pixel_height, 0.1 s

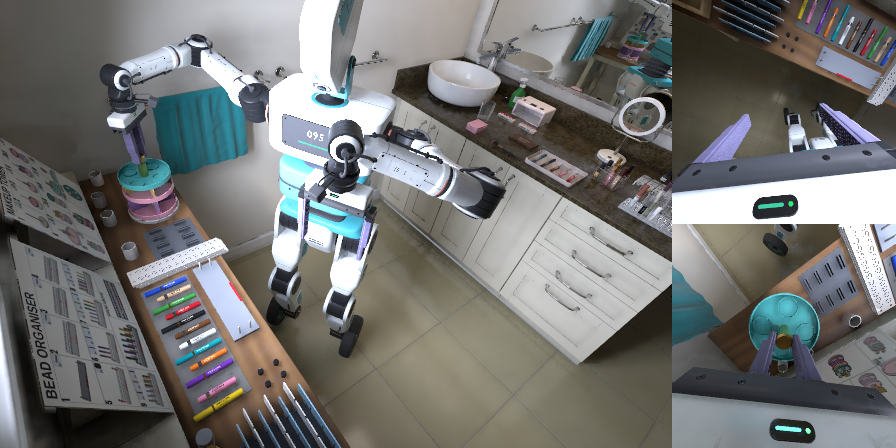R -558 740 1035, 0 100 0, -9 0 -100, 30. L 54 608 588, 0 100 0, -92 0 39, 128. Base. Camera 961, 7 68 73, 99 -10 0

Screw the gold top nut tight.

R139156222500549500470 L331241353 B500500500
